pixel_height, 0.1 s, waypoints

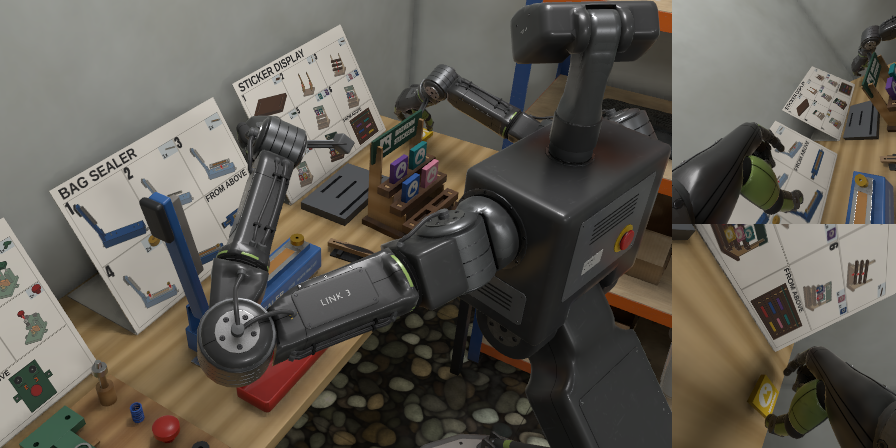R 210 894 1628, 30 86 40, -81 0 59, 41, tips 15 8 124, 15 85 125, 6 44 74, -10 40 66, -21 39 59. L -115 646 1031, -18 91 37, 16 39 -91, 41, tips 15 -8 124, 14 -85 125, 6 -43 74, -10 -41 66, -21 -39 60. Base. Camera 946, 0 60 80, 100 0 0

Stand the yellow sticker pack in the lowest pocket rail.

R415131021500499501503t500498500i500502500m500500500r500500500l500500500 L267163300500500500501t500501500i500499500m500500500r500500500l500500500 B501500500
